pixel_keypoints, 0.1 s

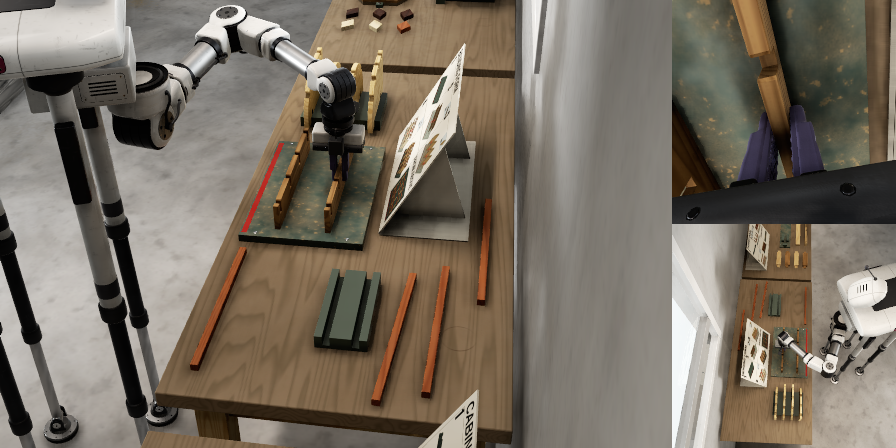R 9 -113 1977, 3 81 59, 99 7 -15, 12. Base. Camera 1125, -3 -81 -58

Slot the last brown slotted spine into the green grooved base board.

R501358501492426502514428501 B500500500
